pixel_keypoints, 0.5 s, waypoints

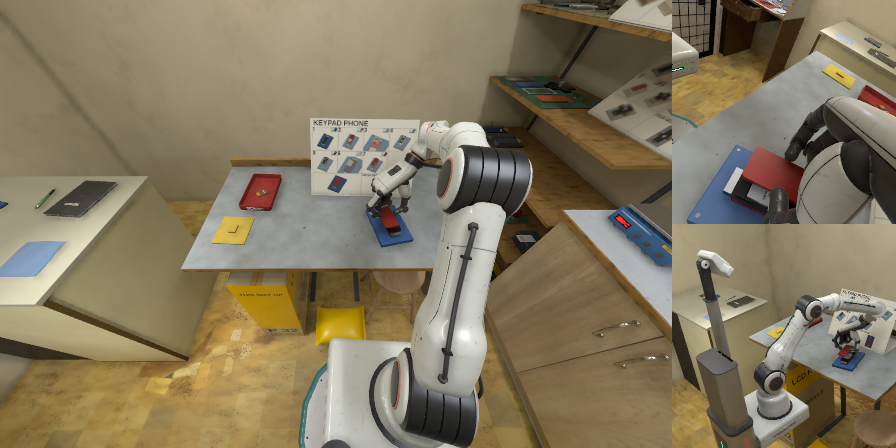R 183 -26 799, 4 80 59, -98 16 -15, 24, tips 24 36 155, 24 98 156, 9 64 89, -15 60 80, -31 59 72. Base. Head 3 49. Camera 650, 0 -65 -76

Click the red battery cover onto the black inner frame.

R556445516557489513549491516t501508497i502492497m500500500r500500500l501499500 B500500500
